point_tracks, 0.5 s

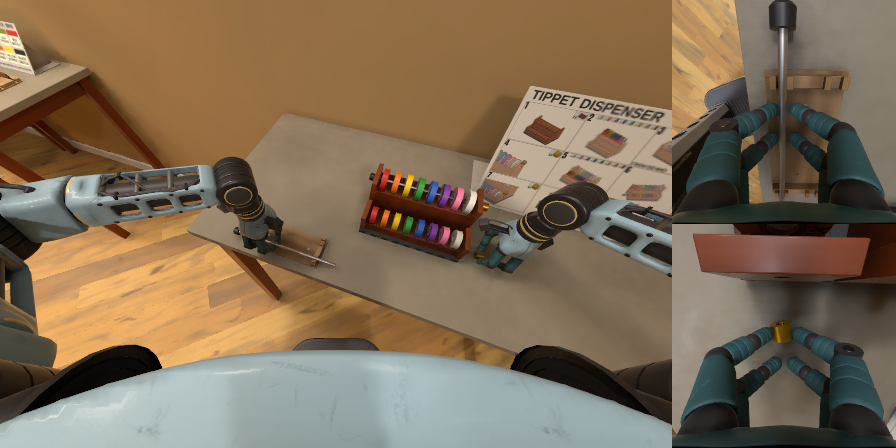R 388 83 568, -5 51 86, 32 -81 50, 18, tips 19 -18 130, 19 16 130, -19 11 128, -19 -10 129. L -177 43 584, 1 53 85, 35 -80 49, 10, tips 19 13 131, 19 -13 131, -19 -13 131, -19 13 131. Base. Head 0 58. Camera 543, 0 -53 -85
0: (524.4, 233.2, 0.465)
1: (488.1, 262.3, 0.559)
2: (487.8, 249.2, 0.577)
3: (0.019, -0.018, 0.130)
4: (0.019, 0.016, 0.130)
5: (-0.019, 0.011, 0.128)
6: (-0.019, -0.010, 0.129)
10: (252.5, 213.6, 0.482)
11: (270.0, 234.7, 0.591)
12: (264.2, 244.5, 0.576)
13: (0.019, 0.013, 0.131)
14: (0.019, -0.013, 0.131)
15: (-0.019, -0.013, 0.131)
16: (-0.019, 0.013, 0.131)
base: (0.000, 0.000, 0.000)
head: (0.001, 1.014)

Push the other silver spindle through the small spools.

0: (524.4, 233.2, 0.465)
1: (488.0, 259.6, 0.562)
2: (487.8, 251.7, 0.574)
3: (0.019, -0.014, 0.129)
4: (0.019, 0.008, 0.127)
10: (252.0, 213.6, 0.480)
11: (268.8, 236.2, 0.587)
12: (264.7, 243.0, 0.577)
13: (0.019, 0.008, 0.131)
14: (0.019, -0.008, 0.131)
15: (-0.019, -0.008, 0.131)
16: (-0.019, 0.008, 0.131)
